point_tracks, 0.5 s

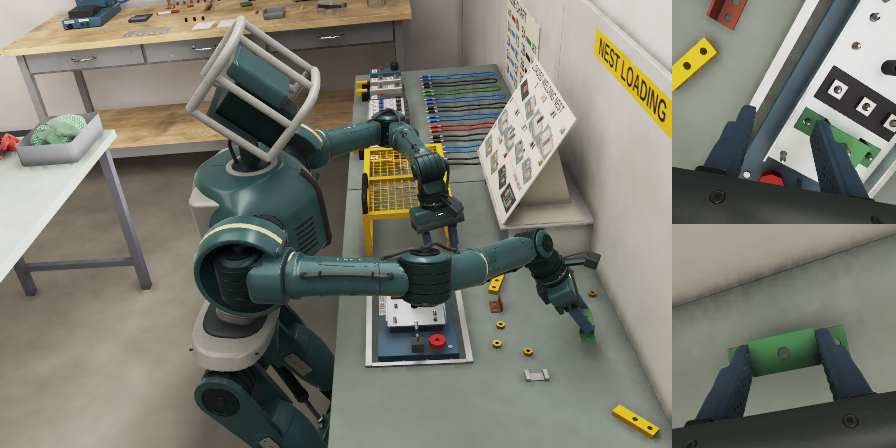R 507 189 1339, 62 70 35, -13 53 -83, 52. L 245 67 1504, 21 90 38, -96 27 -12, 47. Base. Camera 986, -11 -84 -52
0: (554.0, 276.0, 1.297)
1: (580.2, 304.5, 1.369)
2: (586.5, 327.4, 1.309)
10: (433.9, 204.2, 1.458)
11: (428.1, 256.0, 1.500)
12: (455.3, 248.0, 1.508)
base: (0.000, 0.000, 0.000)

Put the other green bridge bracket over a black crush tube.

0: (504.7, 267.1, 1.296)
1: (536.9, 301.9, 1.351)
2: (534.0, 321.2, 1.303)
10: (464.3, 204.6, 1.442)
11: (468.5, 256.1, 1.482)
12: (486.6, 243.9, 1.501)
